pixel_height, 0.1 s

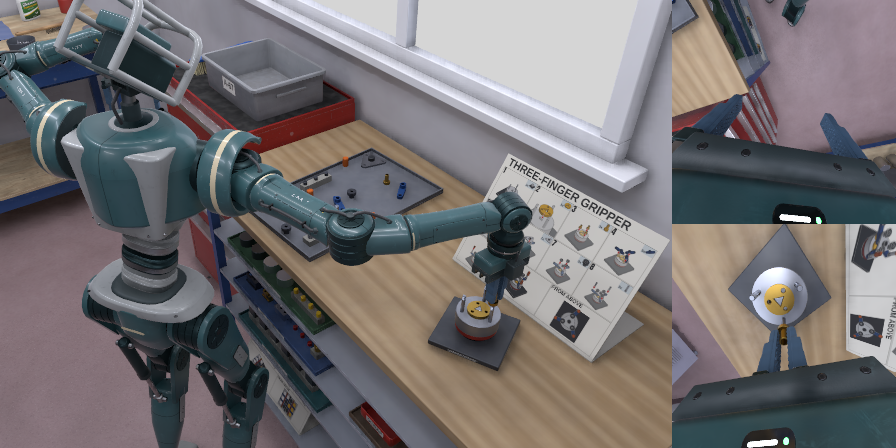R 319 875 924, 0 100 0, 84 0 54, 11. L -552 736 1522, 0 100 0, -100 0 -7, 110. Base. Camera 1023, -1 60 80, 100 1 0

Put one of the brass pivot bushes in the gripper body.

R493295146500500500490 B500500500
